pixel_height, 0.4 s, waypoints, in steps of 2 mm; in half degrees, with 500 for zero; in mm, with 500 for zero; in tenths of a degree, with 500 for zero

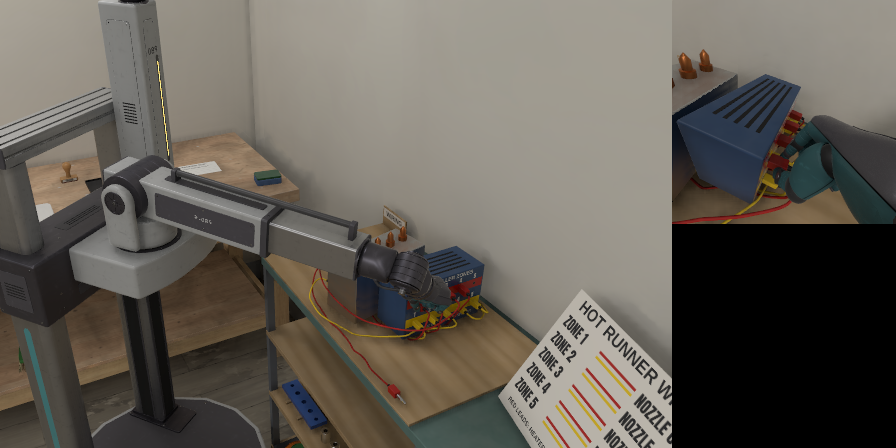R 209 915 1270, -19 93 33, 86 0 50, 0, tips 15 39 120, 16 63 122, 7 32 73, -8 28 65, -17 30 57. Base. Camera 1884, 1 48 88, 100 -1 0

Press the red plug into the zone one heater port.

R418305484500500500501t507536476i508458479m500500498r500500498l500500500 B500500500
